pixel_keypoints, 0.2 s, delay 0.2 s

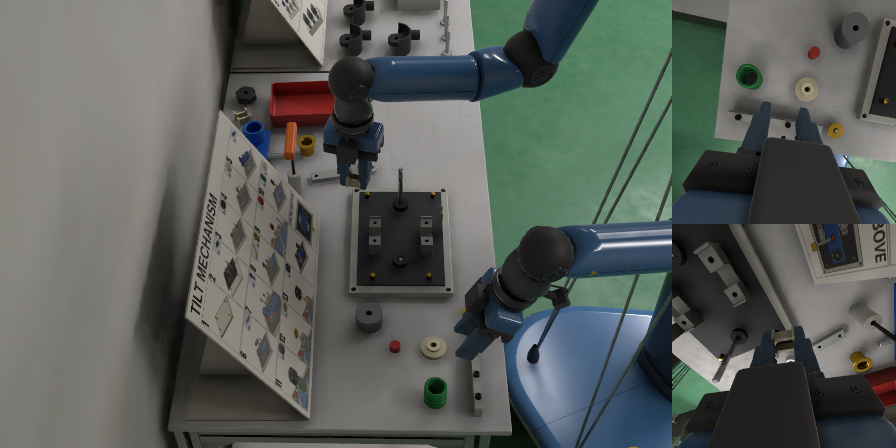R 34 -82 1708, 4 67 74, -95 -20 23, 26. L 199 177 1464, -39 61 69, 4 -74 67, 35. Base. Camera 1286, -4 -67 -74

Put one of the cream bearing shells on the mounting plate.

R569401466578478469558476465 L668604500 B500500500
